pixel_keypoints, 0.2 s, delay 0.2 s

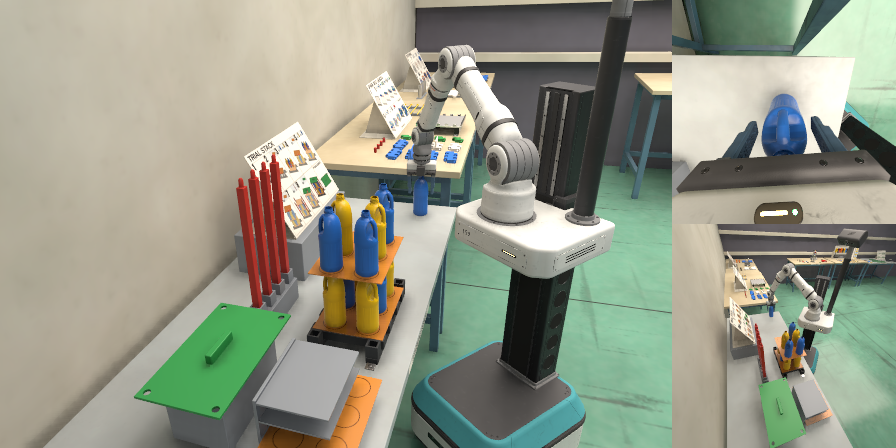R 339 -134 2004, 5 90 44, 97 6 -23, 76. Base. Camera 868, -5 -90 -43

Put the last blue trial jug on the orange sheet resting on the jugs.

R584406500573448499594449501 B500500500
